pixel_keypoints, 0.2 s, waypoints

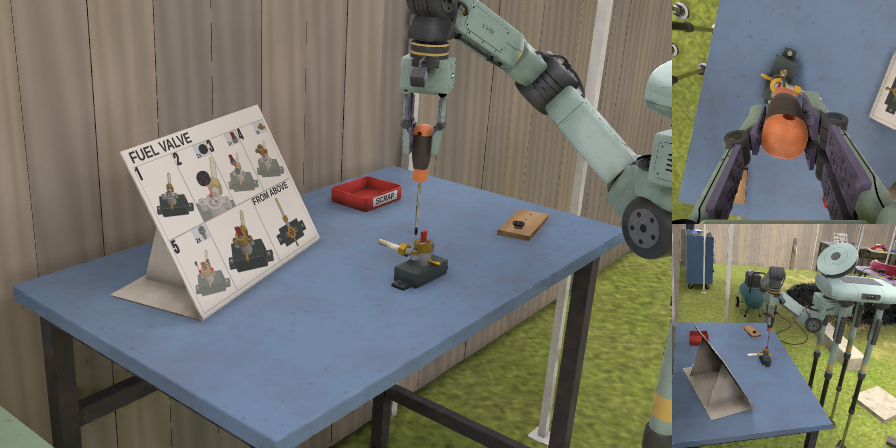R 151 -142 1433, -4 94 35, -95 -15 29, 32. Base. Camera 631, 3 -94 -35

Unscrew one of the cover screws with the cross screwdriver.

R590276500590380503580377498 B500500500
